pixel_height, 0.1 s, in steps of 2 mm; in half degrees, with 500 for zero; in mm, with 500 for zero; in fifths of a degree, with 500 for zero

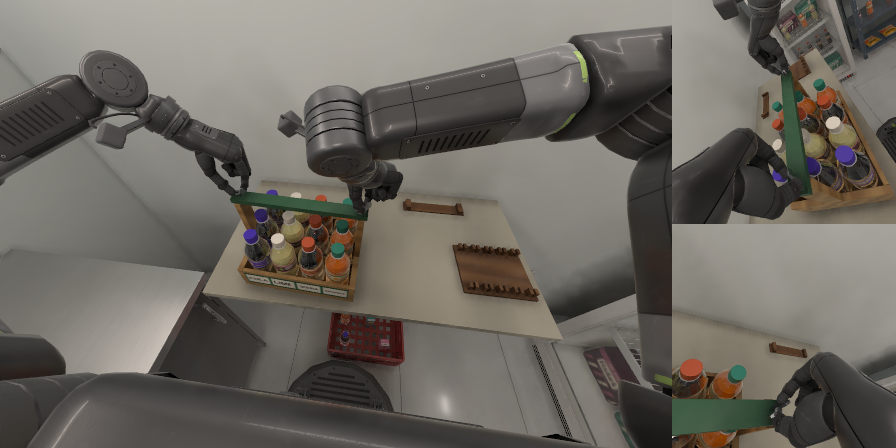R 56 318 316, 0 100 0, 64 0 77, 2, tips 12 35 124, 16 59 125, 7 44 72, -10 41 64, -22 39 58. L -214 317 367, 0 100 1, -99 0 -13, 0, tips 26 -40 122, 15 -61 126, 7 -43 72, -10 -40 65, -22 -39 58. Head 7 50. Camera 1484, 0 77 64, 100 0 0

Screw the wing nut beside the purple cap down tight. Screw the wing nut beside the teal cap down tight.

R362204582500511500499t503500500i500500500m500500500r500500501l500500500 L235188582499514500503t489505501i500501500m500500500r500500500l500500500
